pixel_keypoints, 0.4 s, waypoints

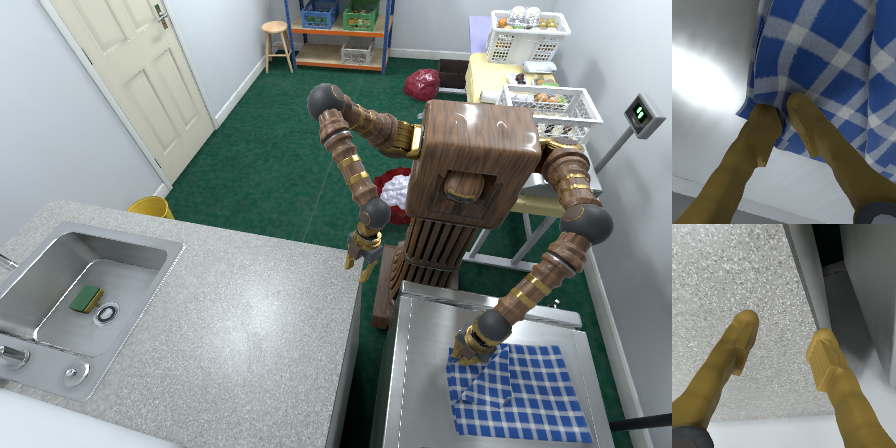R 58 128 848, -16 73 67, 67 58 -47, 40. L 353 374 863, -6 67 74, 65 59 -48, 8. Camera 1796, -4 -61 -79

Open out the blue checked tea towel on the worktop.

R529523500 L641673498627702501621693496
